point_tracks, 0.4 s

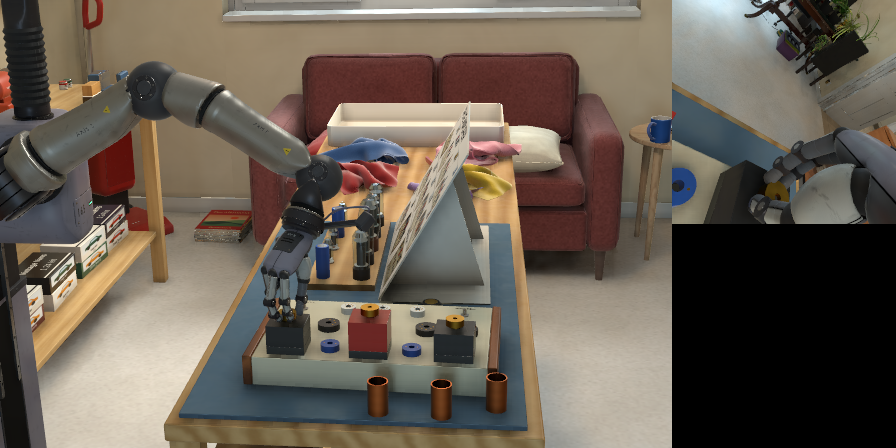R -67 126 1547, 1 95 30, -56 26 -79, 16, tips 19 26 104, 20 51 105, 6 59 106, -9 36 47. Base. Camera 718, -3 -95 -31
0: (287.3, 231.4, 1.511)
1: (296.6, 305.7, 1.562)
2: (281.9, 313.7, 1.533)
3: (0.019, 0.026, 0.104)
4: (0.020, 0.051, 0.105)
5: (0.006, 0.059, 0.106)
6: (-0.009, 0.036, 0.047)
base: (0.000, 0.000, 0.000)

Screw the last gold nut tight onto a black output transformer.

0: (285.8, 231.8, 1.512)
1: (298.7, 303.6, 1.571)
2: (275.5, 316.2, 1.526)
3: (0.012, 0.014, 0.104)
4: (0.020, 0.065, 0.105)
5: (0.006, 0.063, 0.106)
6: (-0.009, 0.035, 0.051)
